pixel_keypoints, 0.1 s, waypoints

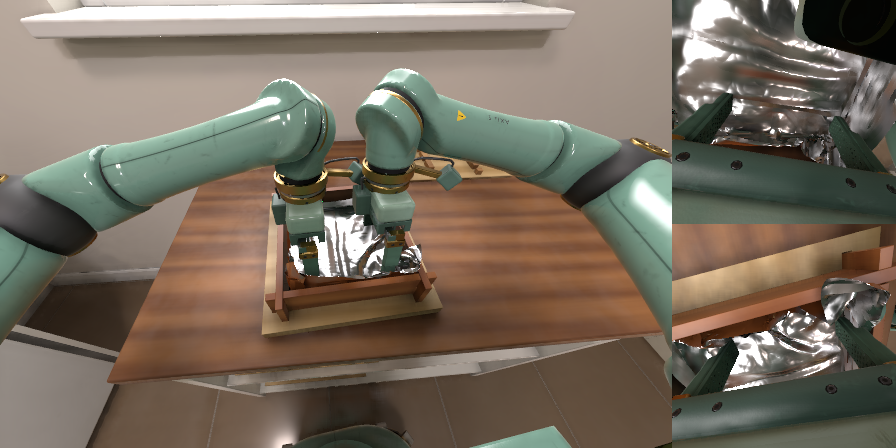R 73 31 399, 2 75 66, 14 66 -74, 110. L -44 45 391, 1 74 67, 14 66 -74, 110. Base. Head -10 50. Camera 374, 0 -64 -77

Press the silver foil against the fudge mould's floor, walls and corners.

R565449511543497509566578514 L452467474464597501461506488 B500500500 E501500
